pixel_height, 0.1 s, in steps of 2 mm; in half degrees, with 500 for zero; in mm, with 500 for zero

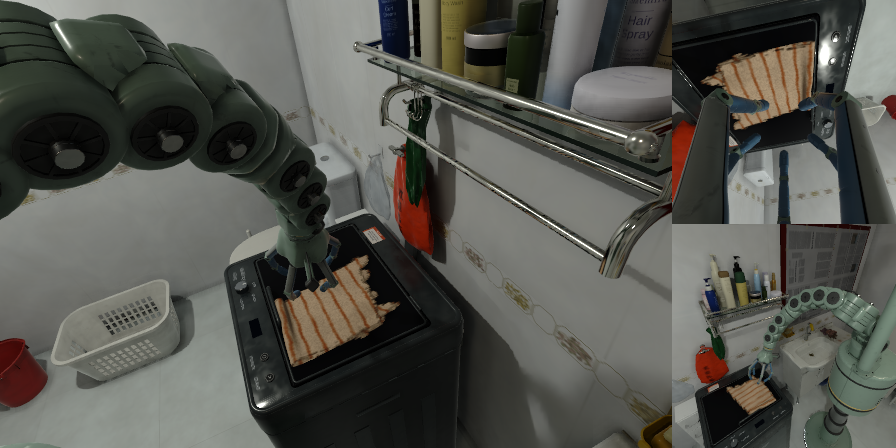R -159 544 566, -18 91 38, -69 -39 60, 77, tips 0 -46 192, 42 -14 192, 26 36 191, -26 36 192, -42 -14 192. Camera 1612, -10 59 80, 98 17 0

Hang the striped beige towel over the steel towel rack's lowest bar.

R307276516500489491490t500504499i494502499m497495499r504495499l506502499
